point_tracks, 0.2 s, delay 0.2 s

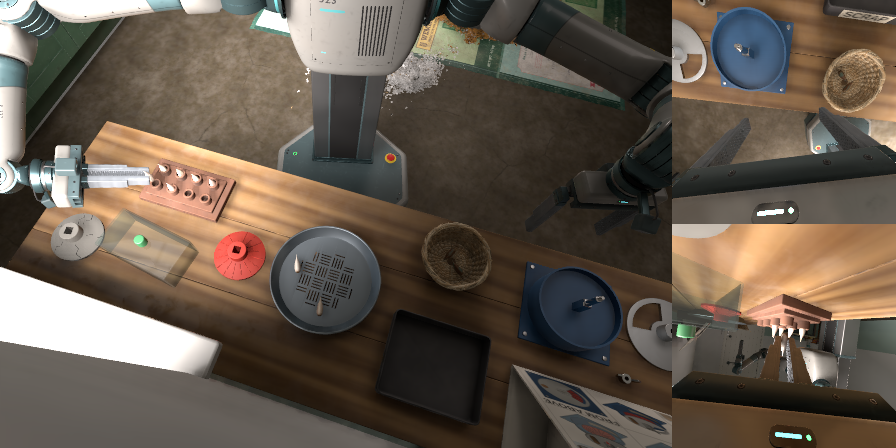R -435 -108 884, 92 -5 39, -21 -89 39, 11. L 452 4 767, -3 40 92, -100 -5 -1, 128. Base. Camera 851, 2 -40 -91
0: (80.6, 175.1, 0.837)
1: (143.0, 181.0, 0.878)
2: (142.7, 169.3, 0.890)
10: (605.4, 196.5, 0.657)
11: (527.7, 223.0, 0.767)
12: (602.6, 226.6, 0.768)
base: (0.000, 0.000, 0.000)

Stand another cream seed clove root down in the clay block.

0: (84.1, 178.8, 0.848)
1: (145.5, 183.7, 0.889)
2: (145.3, 173.5, 0.900)
10: (605.4, 196.3, 0.657)
11: (527.7, 222.9, 0.767)
12: (602.6, 226.6, 0.768)
